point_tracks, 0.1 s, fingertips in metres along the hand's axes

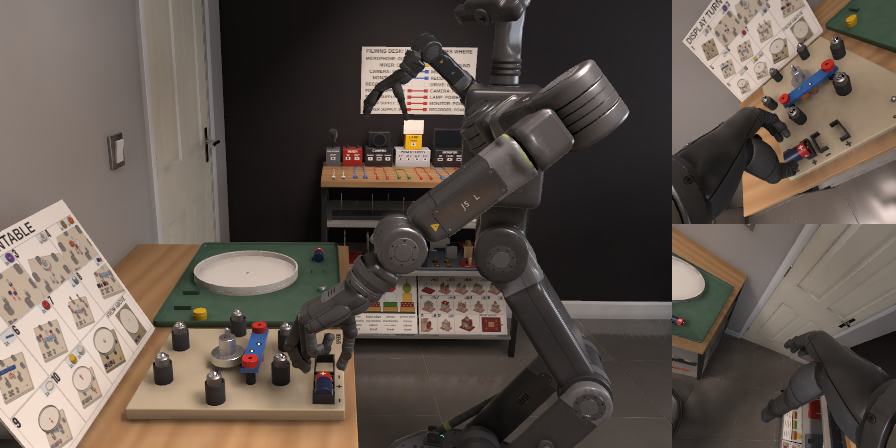R 149 -319 1689, -1 96 28, -97 -8 23, 96, tips 15 -12 123, 21 106 124, 4 106 125, -13 107 122, -28 104 102. L -18 209 870, -1 96 28, 100 1 1, 38, tips 15 -21 125, 24 -73 125, 7 -74 125, -10 -41 66, -21 -39 59. Base. Camera 524, 1 -96 -28
0: (387.1, 72.9, 1.655)
1: (405.2, 115.6, 1.676)
2: (366.2, 114.2, 1.703)
3 thumb: (0.015, -0.012, 0.123)
4 index: (0.021, 0.106, 0.124)
5 middle: (0.004, 0.106, 0.125)
6 ring: (-0.013, 0.107, 0.122)
7 little: (-0.028, 0.104, 0.102)
10: (323.4, 287.2, 0.836)
11: (341.9, 360.6, 0.870)
12: (303.8, 360.3, 0.870)
13 thumb: (0.015, -0.021, 0.125)
14 index: (0.024, -0.073, 0.125)
15 middle: (0.007, -0.074, 0.125)
16 ring: (-0.010, -0.041, 0.066)
17 little: (-0.021, -0.039, 0.059)
base: (0.000, 0.000, 0.000)

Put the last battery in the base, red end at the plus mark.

10: (323.7, 285.1, 0.843)
11: (342.6, 358.1, 0.877)
12: (303.8, 357.8, 0.876)
13 thumb: (0.015, -0.020, 0.125)
14 index: (0.024, -0.074, 0.125)
15 middle: (0.007, -0.075, 0.125)
